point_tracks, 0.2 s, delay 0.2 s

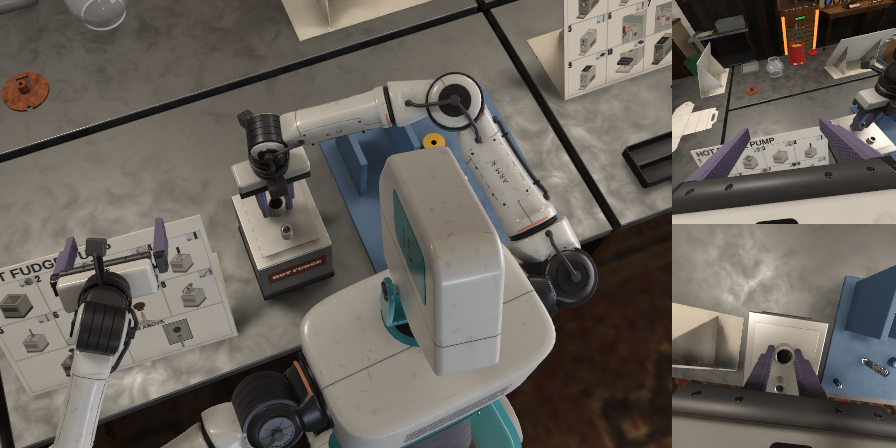R -114 -35 1431, -1 40 91, 93 -32 15, 36. L -347 21 1182, -18 -43 88, 97 -22 9, 128. Base. Camera 1460, -1 -43 -90
0: (271.1, 175.9, 1.322)
1: (261.6, 209.5, 1.427)
2: (289.2, 200.2, 1.436)
10: (108.9, 273.6, 1.076)
11: (161.8, 226.0, 1.189)
12: (68.2, 246.5, 1.175)
base: (0.000, 0.000, 0.000)

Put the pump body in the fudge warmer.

0: (271.2, 177.2, 1.327)
1: (270.6, 207.7, 1.435)
2: (280.5, 204.4, 1.438)
10: (108.9, 273.8, 1.075)
11: (161.9, 226.2, 1.188)
12: (68.2, 246.7, 1.174)
